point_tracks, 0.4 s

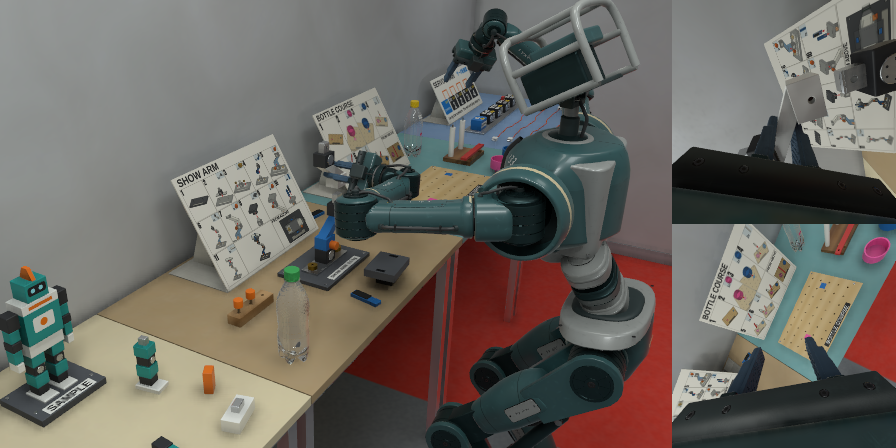R 347 -408 1979, -32 54 77, 95 20 26, 58. L -13 -136 1736, -86 -20 47, -28 96 -10, 20. Base. Camera 861, 0 -91 -42
0: (477.5, 47.8, 1.886)
1: (444.8, 75.7, 1.969)
2: (469.4, 82.5, 1.989)
10: (372.4, 176.7, 1.679)
11: (327.6, 176.0, 1.734)
12: (332.0, 160.9, 1.738)
base: (0.000, 0.000, 0.000)

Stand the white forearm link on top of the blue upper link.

0: (477.6, 47.9, 1.886)
1: (444.8, 75.7, 1.969)
2: (469.4, 82.5, 1.989)
10: (372.9, 183.5, 1.688)
11: (329.2, 178.6, 1.742)
12: (331.4, 170.8, 1.744)
